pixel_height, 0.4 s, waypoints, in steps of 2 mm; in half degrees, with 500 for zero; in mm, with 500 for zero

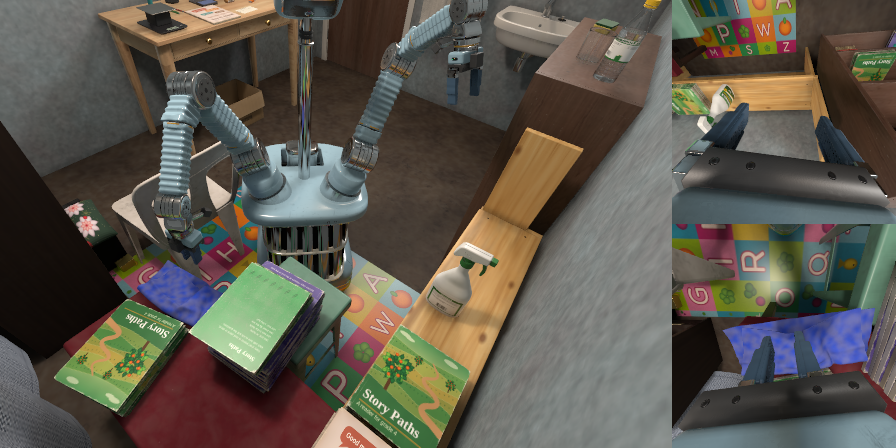R -385 896 657, 0 100 0, 90 0 -43, 30. L 411 466 967, 21 94 -27, 79 0 61, 94. Camera 1476, 5 73 68, 100 -7 0

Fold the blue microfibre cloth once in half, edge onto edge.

R173266253500512500503 L463095505
